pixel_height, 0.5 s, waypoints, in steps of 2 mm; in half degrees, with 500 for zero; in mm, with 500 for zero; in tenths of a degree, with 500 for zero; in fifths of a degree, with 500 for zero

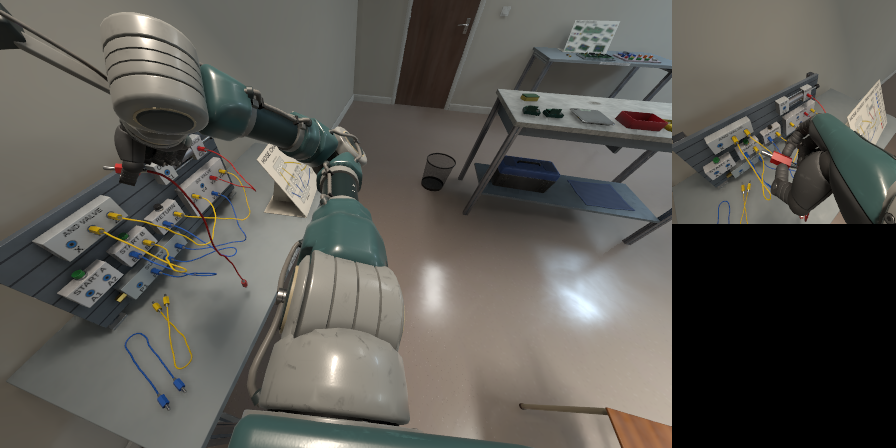R -316 209 291, -59 79 -18, -30 0 96, 3, tips 18 34 106, 18 58 108, 6 45 63, -10 43 56, -22 42 51. Base. Head -85 48. Camera 1451, 0 74 67, 100 0 0

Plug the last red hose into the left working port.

R132174620500500500497t501505497i501494497m500500500r500500500l500500500 B490505472
